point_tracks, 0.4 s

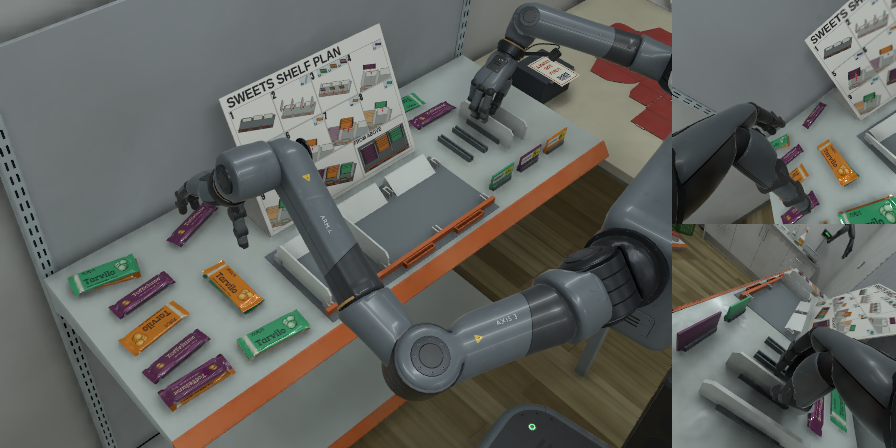R 350 -258 1817, -7 71 70, -72 44 -53, 21, tips 17 28 123, 25 65 125, 6 65 125, -13 40 67. L -189 -7 1289, -4 68 73, 66 57 -50, 96, tips 17 13 122, 29 -106 123, 6 -107 125, -18 -107 121. Base. Camera 1194, 3 -69 -73
0: (497.6, 67.3, 1.733)
1: (491.9, 108.3, 1.827)
2: (481.0, 114.8, 1.806)
3: (0.017, 0.028, 0.123)
4: (0.025, 0.065, 0.125)
5: (0.006, 0.065, 0.125)
6: (-0.013, 0.040, 0.067)
10: (214.9, 164.9, 1.202)
11: (241.3, 239.1, 1.261)
12: (199.9, 199.1, 1.318)
13: (0.017, 0.013, 0.122)
14: (0.029, -0.106, 0.123)
15: (0.006, -0.107, 0.125)
16: (-0.018, -0.107, 0.121)
base: (0.000, 0.000, 0.000)

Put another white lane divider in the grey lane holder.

0: (496.7, 73.7, 1.745)
1: (490.9, 114.1, 1.839)
2: (480.1, 120.6, 1.818)
3: (0.017, 0.027, 0.123)
10: (214.9, 164.8, 1.202)
11: (241.3, 239.0, 1.261)
12: (200.0, 199.1, 1.318)
